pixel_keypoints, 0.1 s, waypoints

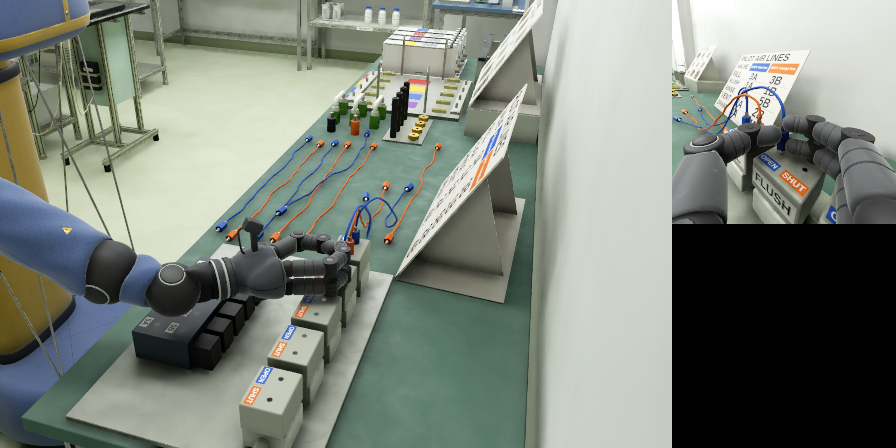R 10 44 948, 91 -18 37, 42 41 -81, 2, tips 0 -15 160, 15 7 162, -15 13 161. Camera 622, 2 -87 -49

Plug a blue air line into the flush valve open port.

R433568503503541500507548504t500518488i500484489m500484491
